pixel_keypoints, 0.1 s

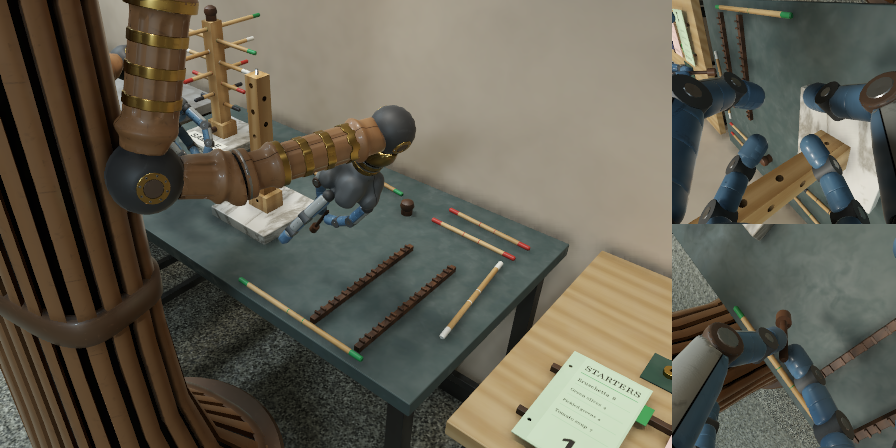R -20 -23 1276, -41 49 77, 62 77 -16, 2, tips 0 -10 178, 115 0 177, 0 12 179, -115 0 177. L -330 -145 1437, 56 82 -6, -81 57 12, 52, tips 0 36 179, 36 0 179, 0 -36 179, -36 0 179. Camera 1657, 1 -83 -56

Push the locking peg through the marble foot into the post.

R503434505474470505478479507t500509495i500500500m500485491r500500500 L331345498346423498372394497t500500501i500500500m500500500r500500500
